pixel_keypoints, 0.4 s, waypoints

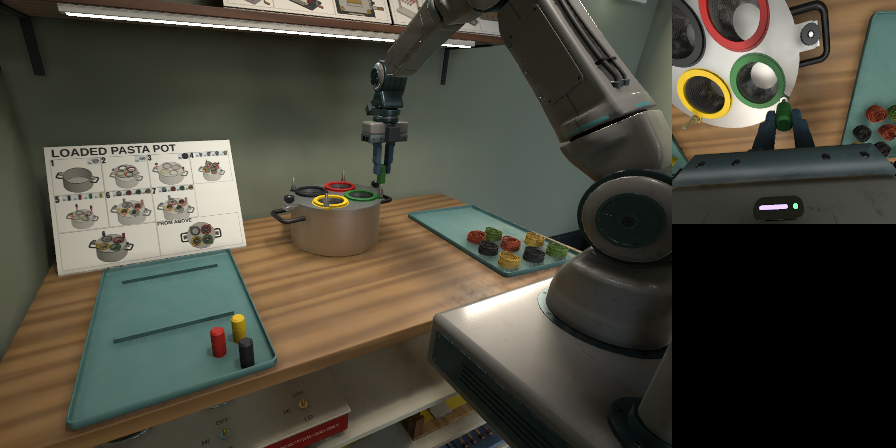R 121 -144 925, -2 93 38, 90 -14 41, 20. Base. Camera 1308, 2 -92 -38

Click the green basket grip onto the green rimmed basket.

R548352503541422507548421498 B500500500
